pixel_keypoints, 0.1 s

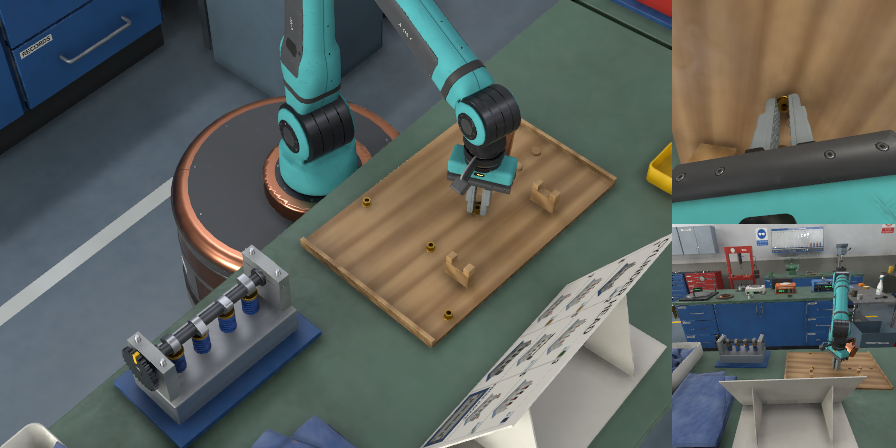R 252 -32 1988, 2 64 77, -94 -24 23, 12. Camera 1533, -2 -64 -77

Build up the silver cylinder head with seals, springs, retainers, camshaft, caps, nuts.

R645399498646471498634467497
